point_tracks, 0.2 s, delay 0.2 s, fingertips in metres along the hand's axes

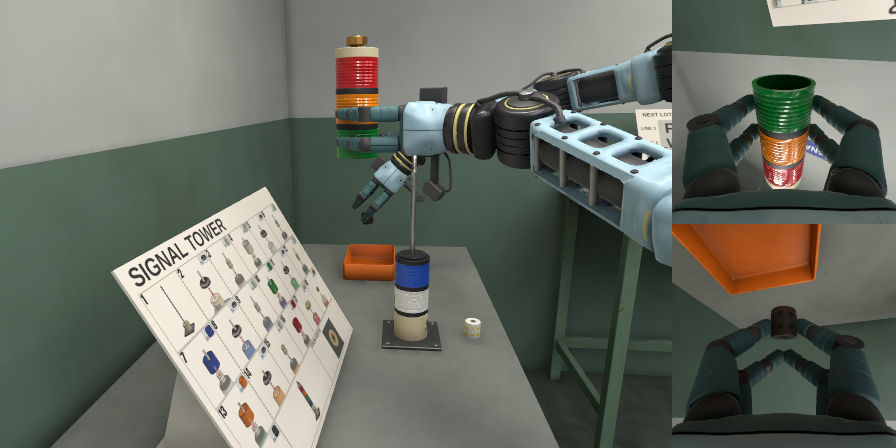R 62 -33 1109, -61 71 35, -30 21 -93, 20, tips 19 -18 130, 19 18 131, -19 6 127, -19 -6 126. L 33 -133 651, -81 -13 57, -59 22 -78, 52, tips 19 33 130, 19 -34 131, -19 -34 131, -19 34 131. Base. Camera 407, -2 -97 -25
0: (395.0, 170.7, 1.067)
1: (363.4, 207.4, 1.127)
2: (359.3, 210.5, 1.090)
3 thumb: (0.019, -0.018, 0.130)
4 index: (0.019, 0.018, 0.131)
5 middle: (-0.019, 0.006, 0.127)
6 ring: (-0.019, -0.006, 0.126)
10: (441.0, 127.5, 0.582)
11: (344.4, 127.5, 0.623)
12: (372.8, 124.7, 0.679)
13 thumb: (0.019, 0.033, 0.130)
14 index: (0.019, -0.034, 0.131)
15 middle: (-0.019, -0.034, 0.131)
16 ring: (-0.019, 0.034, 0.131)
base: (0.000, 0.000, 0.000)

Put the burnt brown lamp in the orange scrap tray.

0: (395.1, 198.1, 1.108)
1: (361.1, 227.1, 1.172)
2: (357.8, 229.7, 1.150)
3 thumb: (0.019, -0.004, 0.126)
4 index: (0.019, -0.004, 0.121)
5 middle: (-0.019, -0.002, 0.122)
6 ring: (-0.019, 0.002, 0.122)
10: (441.1, 127.6, 0.582)
11: (347.6, 126.9, 0.628)
12: (370.1, 124.6, 0.673)
13 thumb: (0.019, 0.017, 0.127)
14 index: (0.019, -0.010, 0.124)
15 middle: (-0.019, -0.009, 0.124)
16 ring: (-0.019, 0.008, 0.124)
